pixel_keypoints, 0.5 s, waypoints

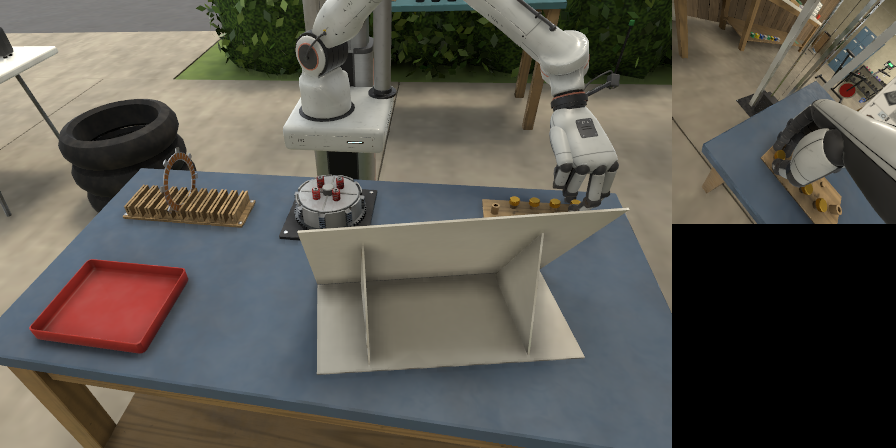R 509 -50 952, 7 77 64, 15 62 -77, 12, tips 21 49 176, 34 82 178, 9 81 178, -15 61 79, -32 59 72. Base. Camera 636, -7 -77 -64

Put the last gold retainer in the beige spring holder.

R754390500732456504743472497t500496500i499505500m500505500r500500500l501500500 B500501500
